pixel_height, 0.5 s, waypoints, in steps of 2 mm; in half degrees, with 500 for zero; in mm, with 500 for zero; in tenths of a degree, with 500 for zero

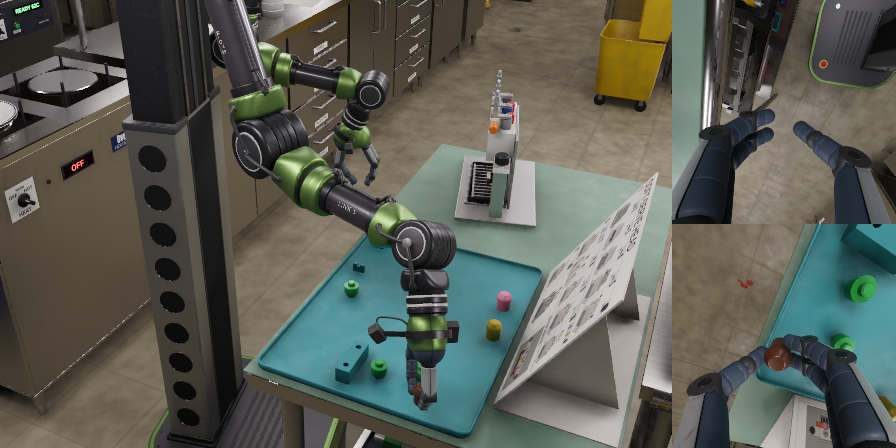R 131 817 864, -1 100 4, -6 -4 100, 15, tips 0 -24 143, 12 7 146, -12 8 146. L 59 862 1662, 19 98 -4, -96 19 20, 20, tips 0 19 145, 12 -18 147, -12 -18 147. Base. Camera 1772, 0 51 86, 100 0 0

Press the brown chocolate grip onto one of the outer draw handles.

R429349496499492500485t500517494i500485493m500485493 L359177455500500500501t500500500i500500500m500500500 B500500500
